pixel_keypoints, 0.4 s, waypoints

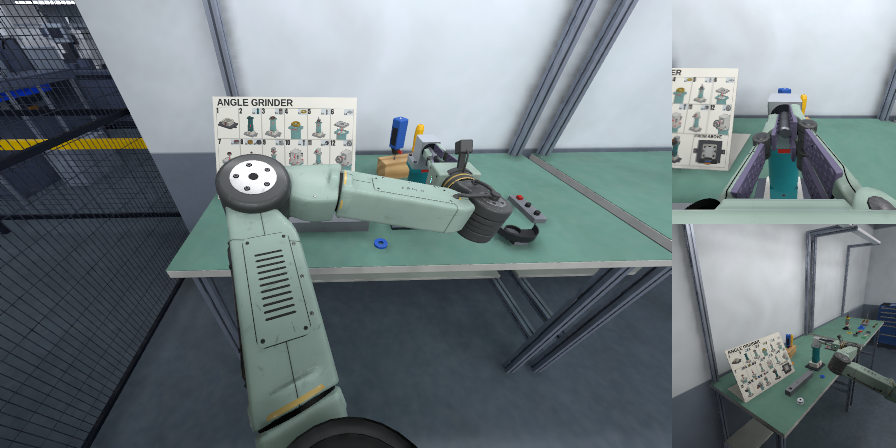R 237 -169 600, -2 -63 77, 100 -2 1, 12. Base. Head 9 39. Camera 481, 0 -78 -63

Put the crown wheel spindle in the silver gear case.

R613431501580396502609395502 B500500500
